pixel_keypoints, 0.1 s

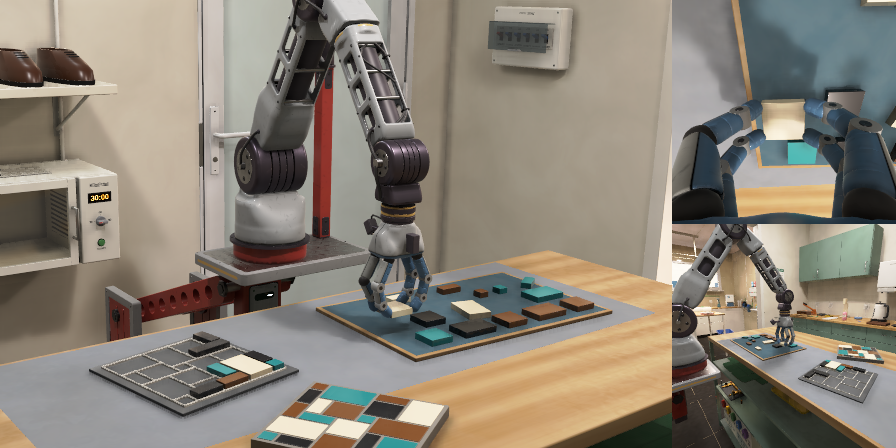R 102 139 1634, -2 97 23, 83 -11 55, 41, tips 18 -29 146, 18 28 146, -18 28 146, -18 -29 146. Camera 570, 2 -97 -23

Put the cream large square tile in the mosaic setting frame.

R547505489533608491555602487t500510497i500486496m500484496r500516496
